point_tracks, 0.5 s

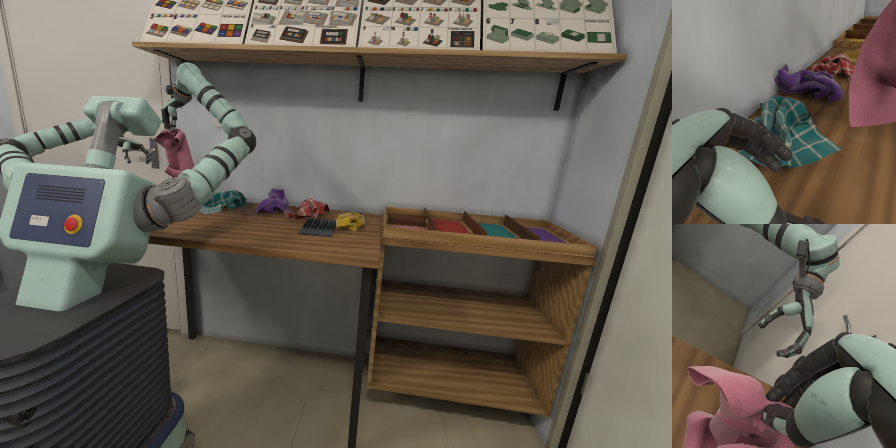R -592 -341 1187, -6 96 27, -87 -18 46, 0, tips 14 36 103, 17 48 105, 3 48 104. L -787 -253 1314, 39 89 -23, -73 15 -67, 52, tips 12 -7 104, 18 -71 105, 3 -71 105. Base. Camera 1158, 6 -96 -27
0: (167.6, 92.6, 1.154)
1: (172.1, 128.4, 1.182)
2: (168.6, 128.1, 1.191)
3: (0.014, 0.036, 0.103)
4: (0.017, 0.048, 0.105)
5: (0.003, 0.048, 0.104)
10: (129.8, 134.3, 1.341)
11: (126.9, 159.6, 1.290)
12: (147.2, 159.2, 1.338)
13: (0.012, -0.007, 0.104)
14: (0.018, -0.071, 0.105)
15: (0.003, -0.071, 0.105)
base: (0.000, 0.000, 0.000)

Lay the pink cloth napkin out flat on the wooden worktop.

0: (169.1, 91.5, 1.151)
1: (174.0, 127.4, 1.180)
2: (169.6, 127.1, 1.186)
3: (0.015, 0.050, 0.096)
4: (0.017, 0.037, 0.100)
5: (0.004, 0.044, 0.102)
10: (137.8, 138.8, 1.378)
11: (136.0, 157.9, 1.303)
12: (156.7, 157.6, 1.354)
13: (0.012, -0.006, 0.104)
14: (0.018, -0.073, 0.105)
15: (0.003, -0.073, 0.105)
